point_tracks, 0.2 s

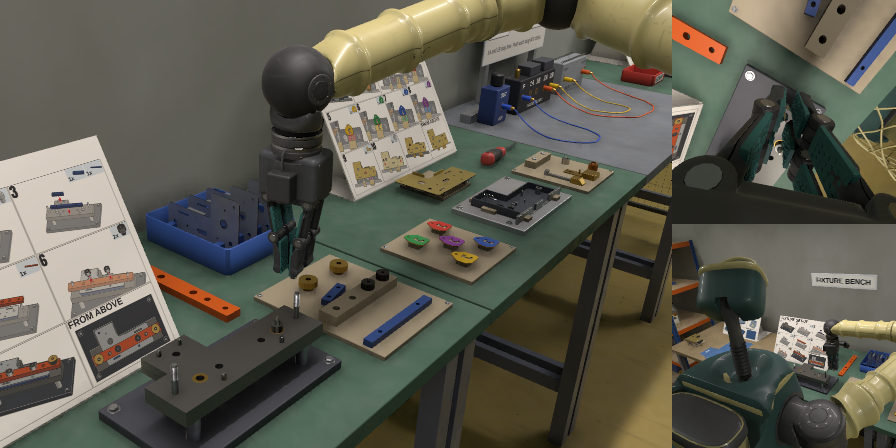R -55 41 990, -5 91 42, 91 21 -35, 9. Camera 594, 5 -91 -42
0: (295.0, 168.9, 0.939)
1: (282.9, 251.9, 0.995)
2: (302.8, 256.9, 0.984)

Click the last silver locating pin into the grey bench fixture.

0: (269.4, 177.5, 0.899)
1: (261.3, 264.8, 0.952)
2: (275.9, 267.8, 0.946)
